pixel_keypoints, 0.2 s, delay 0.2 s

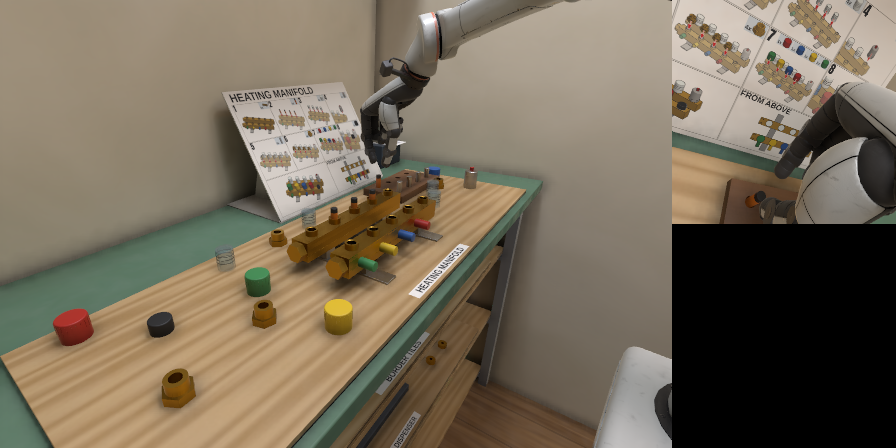R 107 -164 901, 2 92 40, -55 -32 77, 11, tips 21 44 176, 22 90 178, 9 61 105, -14 57 94, -30 55 84. Base. Camera 321, -2 -91 -41

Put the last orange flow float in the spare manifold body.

R544328501545404505539402499t500499500i499500500m500500500r500500500l500500499
